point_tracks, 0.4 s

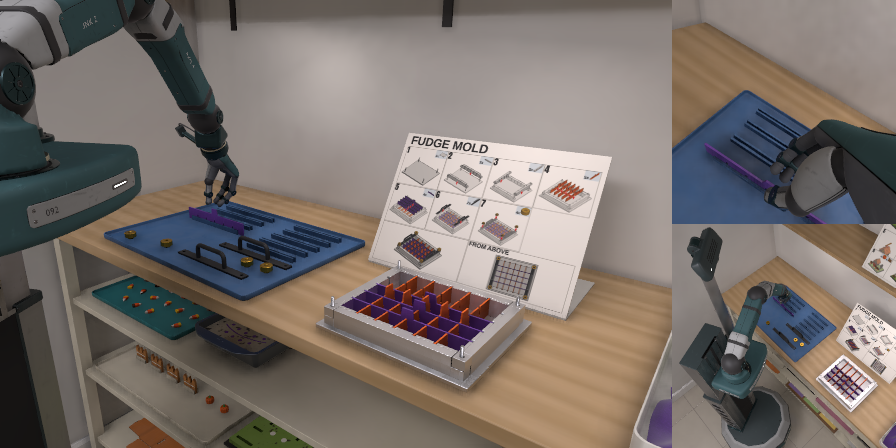R -311 -62 1354, -36 90 25, 62 3 78, 14, tips 15 32 125, 23 61 126, 7 62 126. Base. Camera 1309, 0 -95 -33
0: (227.8, 155.1, 1.324)
1: (207.9, 198.4, 1.341)
2: (218.7, 199.2, 1.368)
3: (0.015, 0.032, 0.125)
4: (0.023, 0.061, 0.126)
5: (0.007, 0.062, 0.126)
base: (0.000, 0.000, 0.000)

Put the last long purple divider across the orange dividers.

0: (228.7, 166.1, 1.333)
1: (209.0, 209.0, 1.350)
2: (219.6, 209.6, 1.377)
